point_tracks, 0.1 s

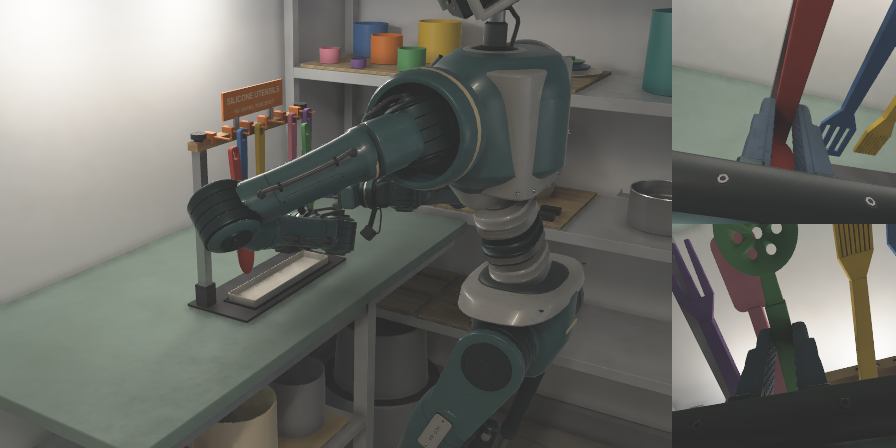R -48 -72 1667, -88 -6 47, -46 26 -85, 17. L -170 -5 1477, -83 -11 55, 55 -29 78, 16. Base. Camera 694, 0 -94 -33
0: (363.7, 191.0, 1.611)
1: (316.5, 186.8, 1.682)
2: (308.0, 190.8, 1.651)
10: (295.4, 227.6, 1.411)
11: (249.8, 217.6, 1.491)
12: (237.2, 223.2, 1.462)
base: (0.000, 0.000, 0.000)

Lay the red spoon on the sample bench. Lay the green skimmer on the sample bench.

0: (381.7, 192.4, 1.641)
1: (334.9, 196.6, 1.712)
2: (330.2, 198.3, 1.695)
10: (285.5, 237.1, 1.378)
11: (238.5, 236.9, 1.457)
12: (231.4, 240.3, 1.441)
